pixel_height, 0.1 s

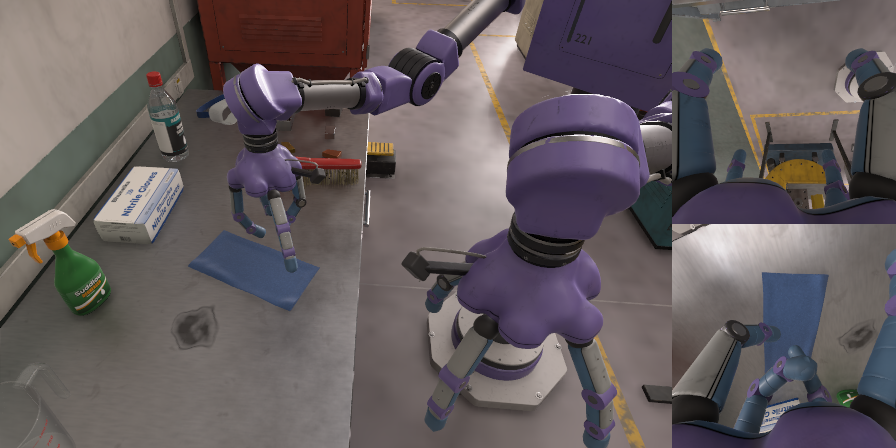R -125 585 636, 2 100 -9, -93 -2 -36, 23, tips 0 -20 178, 140 0 160, 0 23 179, 26 0 113. L 199 450 263, 7 100 -5, -58 8 81, 195, tips 0 110 179, 110 0 179, 0 -110 179, -110 0 179. Camera 702, 1 67 74, 100 -1 0

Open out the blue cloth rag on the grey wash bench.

R280234107509507501501t500499500i499500500m500500500r500500501 L503359252500500500500
